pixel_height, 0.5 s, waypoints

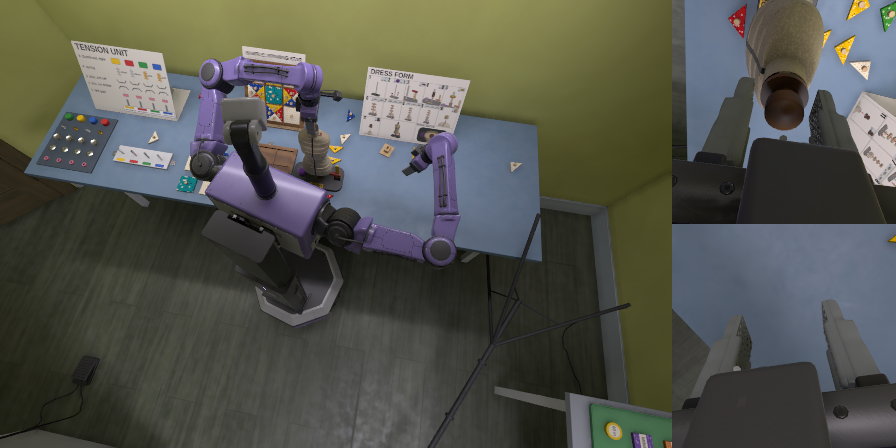R 274 1087 650, -26 94 22, 64 0 77, 57. L -87 956 737, -1 100 0, 11 0 99, 45. Base. Camera 1331, -1 93 36, 100 1 0

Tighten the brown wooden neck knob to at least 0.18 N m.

L312124376500350500500
